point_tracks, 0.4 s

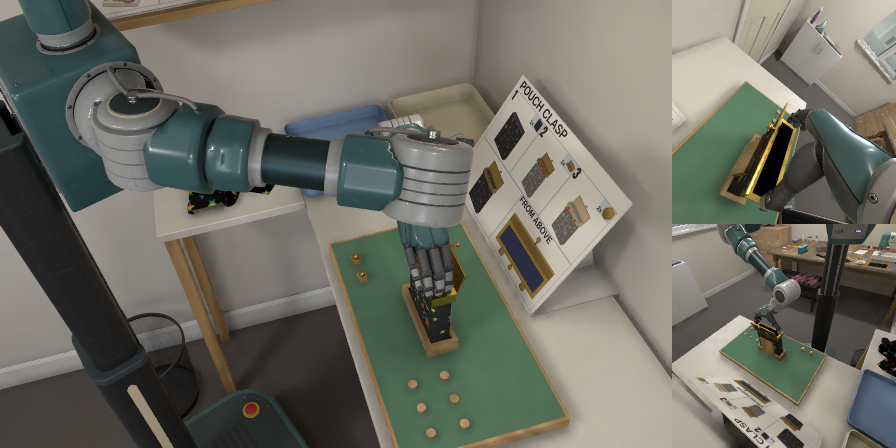R 165 64 1116, 9 69 72, 24 69 -69, 96, tips 15 -20 119, 21 113 120, 4 114 121, -12 115 117, -28 112 97. Base. Camera 1066, -9 -69 -72
0: (431.4, 211.2, 1.029)
1: (419.0, 236.3, 1.156)
2: (441.6, 284.8, 1.076)
3: (0.015, -0.020, 0.119)
4: (0.021, 0.113, 0.120)
5: (0.004, 0.114, 0.121)
6: (-0.012, 0.115, 0.117)
7: (-0.028, 0.112, 0.097)
base: (0.000, 0.000, 0.000)

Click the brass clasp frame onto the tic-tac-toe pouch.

0: (430.8, 215.1, 1.035)
1: (418.6, 239.7, 1.162)
2: (441.0, 288.2, 1.082)
6: (-0.013, 0.114, 0.117)
7: (-0.028, 0.111, 0.097)
